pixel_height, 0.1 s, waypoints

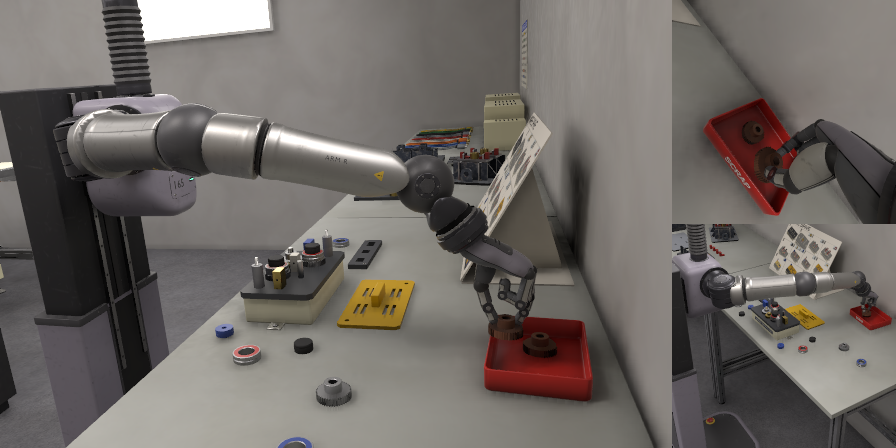R 193 309 656, 0 100 0, 98 0 -21, 9, tips 13 24 104, 13 54 105, 6 38 52, -8 36 47. Base. Camera 380, -2 25 97, 100 8 0

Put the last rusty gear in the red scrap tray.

R505313072500499500491t501509498i502490497m500500501r500499501 B539483500
